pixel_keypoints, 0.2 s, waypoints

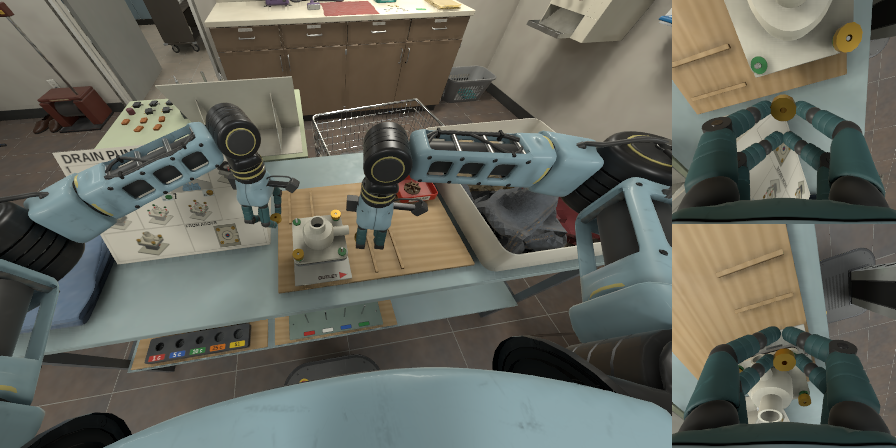R 73 28 500, 0 58 82, -13 81 -57, 1, tips 18 -11 128, 19 6 126, -19 19 131, -19 -18 130. L -163 -18 535, 0 58 81, -13 81 -58, 21, tips 19 18 131, 19 -19 131, -19 -7 127, -19 6 127. Base. Head -9 54. Camera 581, 0 -58 -82

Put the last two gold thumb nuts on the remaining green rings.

R527464499521514495521522503t500500500i500499500m500486495r500514495 L430427514442489521443477504t500489497i500517494m500503499r500497499 B500500500
